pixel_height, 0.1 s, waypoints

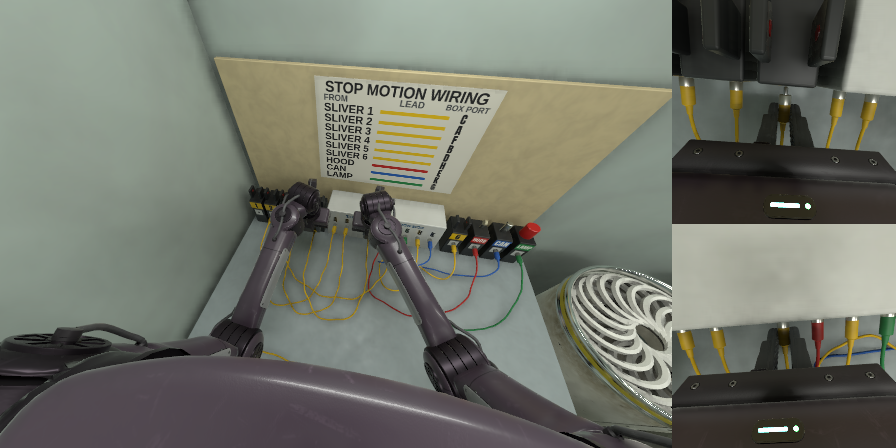R 110 611 430, 5 97 25, 98 0 -19, 13. L -71 610 460, 5 96 26, 98 0 -20, 13. Base. Head 10 52. Camera 679, 0 79 62, 100 0 0

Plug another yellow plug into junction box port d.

R368231067501500500487 L314227068501500500487 B500500500 E499500
